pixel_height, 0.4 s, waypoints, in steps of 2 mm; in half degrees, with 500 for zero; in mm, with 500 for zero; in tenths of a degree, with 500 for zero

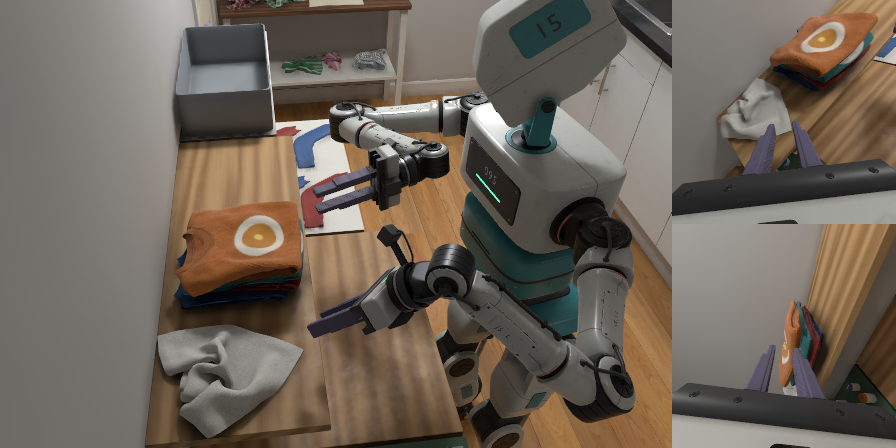R -28 779 962, -91 9 -40, 10 100 1, 31. L -20 794 659, -70 68 21, 49 24 84, 31. Base. Camera 2006, 0 66 75, 100 0 0

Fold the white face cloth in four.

R320199614 L304335597521490482504
